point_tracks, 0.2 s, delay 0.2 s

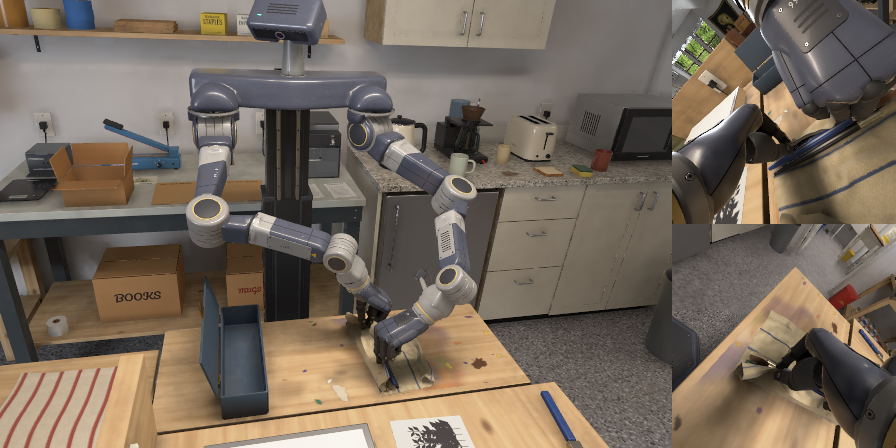R 76 249 1170, -18 90 40, 94 5 32, 0, tips 15 39 125, 18 53 126, 7 45 63, -10 43 56, -22 41 51. L 107 303 1065, -18 90 40, 95 5 32, 0, tips 15 -41 126, 17 -54 126, 6 -45 63, -10 -43 56, -22 -42 51. Base. Camera 777, 5 -90 -44
0: (376.1, 282.4, 1.123)
1: (361.9, 323.8, 1.167)
2: (369.4, 323.6, 1.174)
3: (0.015, 0.039, 0.125)
4: (0.018, 0.053, 0.126)
5: (0.007, 0.045, 0.063)
6: (-0.010, 0.043, 0.056)
7: (-0.022, 0.041, 0.051)
10: (394.9, 313.8, 1.018)
11: (386.5, 357.5, 1.069)
12: (378.4, 357.8, 1.062)
13: (0.015, -0.041, 0.126)
14: (0.017, -0.054, 0.126)
15: (0.006, -0.045, 0.063)
16: (-0.010, -0.043, 0.056)
17: (-0.022, -0.042, 0.051)
base: (0.000, 0.000, 0.000)

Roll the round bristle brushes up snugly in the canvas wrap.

0: (376.1, 282.5, 1.123)
1: (361.9, 323.8, 1.167)
2: (369.5, 323.6, 1.174)
3: (0.017, 0.055, 0.120)
4: (0.019, 0.039, 0.121)
7: (-0.021, 0.041, 0.051)
13: (0.016, -0.058, 0.120)
14: (0.019, -0.038, 0.120)
16: (-0.011, -0.043, 0.056)
